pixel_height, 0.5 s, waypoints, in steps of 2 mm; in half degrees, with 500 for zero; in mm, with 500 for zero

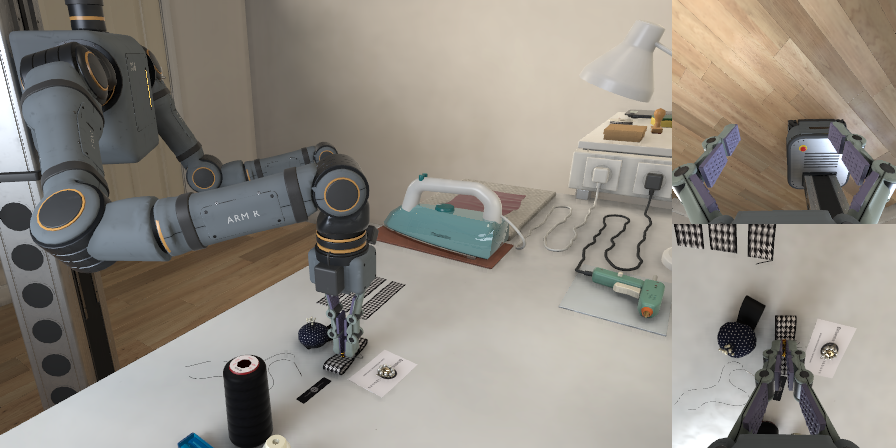R 7 381 561, 2 100 5, 89 0 -46, 5. L -35 495 1268, 0 100 0, 14 0 -99, 106. Camera 1148, -1 35 94, 100 2 0

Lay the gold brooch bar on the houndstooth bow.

R345341382500500500501 L326232326500500500500
